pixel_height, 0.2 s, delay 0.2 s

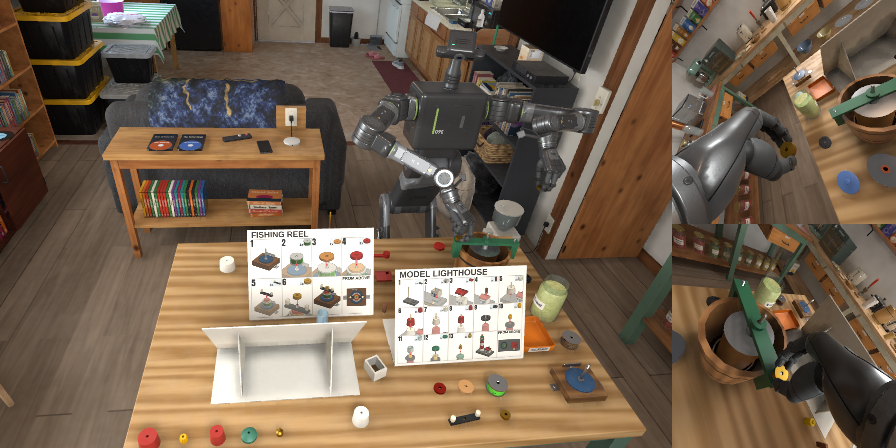R 497 953 1289, 1 100 -1, 68 -1 -73, 17, tips 15 32 124, 25 62 125, 7 65 125, -10 42 56, -22 42 51. L 794 808 1417, 1 100 -2, -20 2 98, 19, tips 16 -28 124, 23 -63 125, 6 -62 125, -10 -43 56, -22 -42 51. Base. Camera 1161, 3 58 81, 100 -6 0

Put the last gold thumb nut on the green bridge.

R459235209499581500485t503527489i497487495m499487495r500499500l500500500 L540185354500500500485t500486496i499508497m500505498r500500500l501500500 B500500500
